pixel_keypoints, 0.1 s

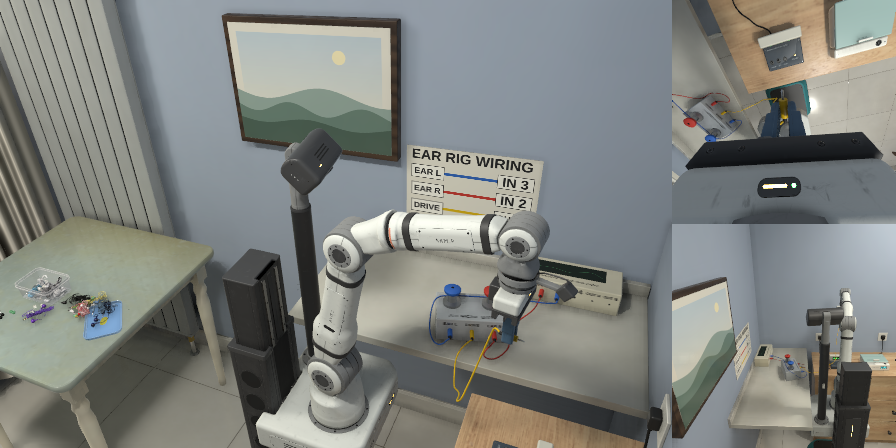R 331 210 1062, 6 85 53, -56 47 -69, 11. Base. Camera 1144, -6 -85 -53

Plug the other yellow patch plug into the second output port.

R679588500673657496669666503 B534500498
